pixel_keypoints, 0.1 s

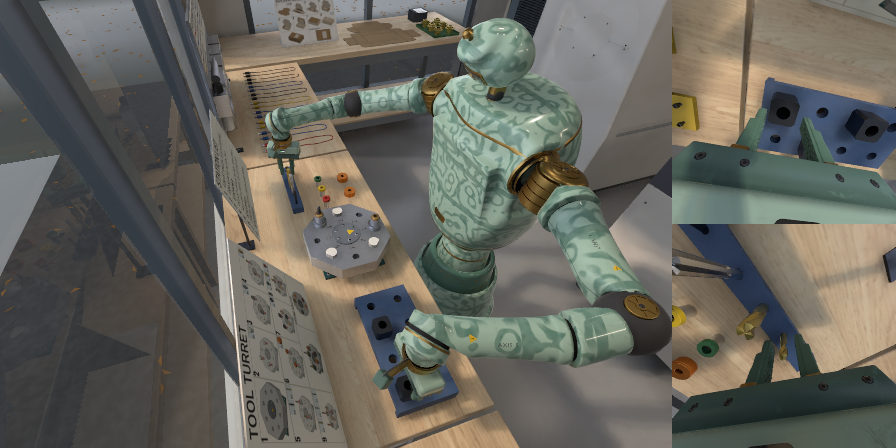R -185 -201 1245, 2 68 73, -100 -4 6, 29. L 155 324 678, 2 69 72, -28 -69 67, 48. Base. Camera 1621, -3 -69 -73

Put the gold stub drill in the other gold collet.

R447379500453420500448420499 L582697500 B500500500
